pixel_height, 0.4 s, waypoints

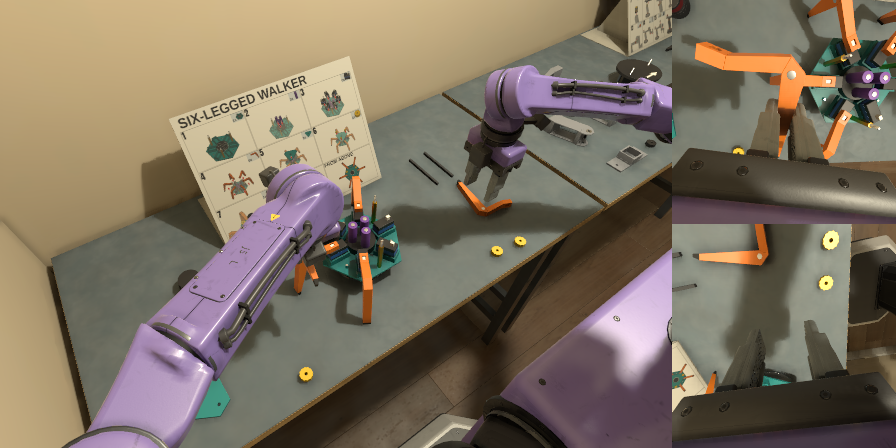R 278 592 592, 0 100 0, 54 0 -84, 45. L -65 566 416, -10 94 33, 91 -5 42, 15. Base. Camera 745, -1 77 64, 100 2 0

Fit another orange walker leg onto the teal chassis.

R482148247500505500499 L371199210566500515492 B500500500
